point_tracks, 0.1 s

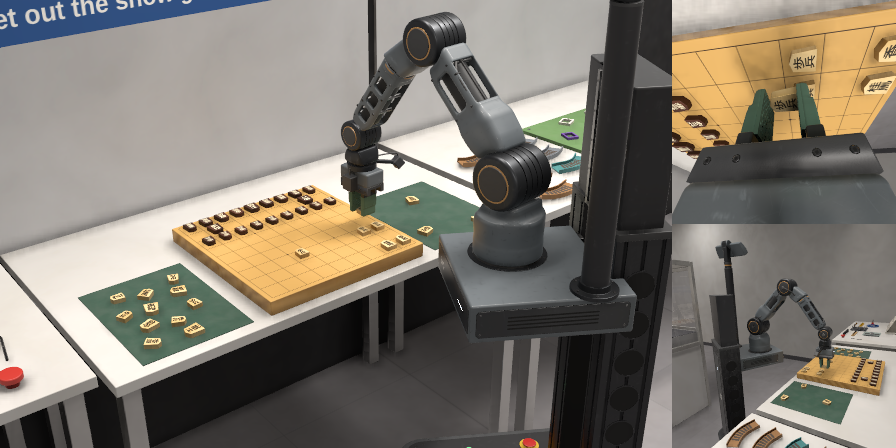R 63 -40 2103, 3 90 44, 64 32 -70, 29. Base. Camera 968, -3 -90 -44
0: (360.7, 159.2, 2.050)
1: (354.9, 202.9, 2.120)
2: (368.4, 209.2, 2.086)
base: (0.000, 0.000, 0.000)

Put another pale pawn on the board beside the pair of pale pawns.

0: (349.4, 168.4, 2.016)
1: (345.1, 213.0, 2.083)
2: (356.2, 218.8, 2.053)
